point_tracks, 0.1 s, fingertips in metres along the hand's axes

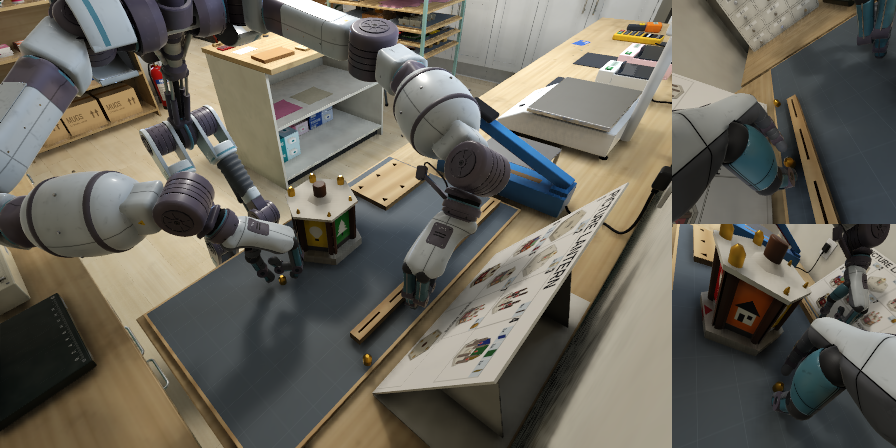R -115 103 761, 10 75 66, 99 -13 0, 16, tips 22 33 153, 23 84 155, 9 54 93. L 164 132 699, 5 76 64, 60 -54 59, 16, tips 22 -33 153, 23 -84 155, 9 -54 93. Base. Camera 610, -7 -75 -66
0: (267.8, 230.3, 0.682)
1: (271.8, 273.3, 0.761)
2: (288.8, 271.1, 0.761)
3 thumb: (0.022, 0.033, 0.153)
4 index: (0.023, 0.084, 0.155)
5 middle: (0.009, 0.054, 0.093)
10: (427.0, 246.6, 0.622)
11: (424.1, 285.6, 0.710)
12: (415.6, 297.6, 0.689)
13 thumb: (0.022, -0.033, 0.153)
14 index: (0.023, -0.084, 0.155)
15 middle: (0.009, -0.054, 0.093)
base: (0.000, 0.000, 0.000)

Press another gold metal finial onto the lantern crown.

0: (267.3, 232.8, 0.684)
1: (271.3, 275.4, 0.763)
2: (288.3, 273.2, 0.764)
10: (427.0, 246.4, 0.622)
11: (424.2, 285.4, 0.710)
12: (415.6, 297.5, 0.689)
13 thumb: (0.022, -0.032, 0.153)
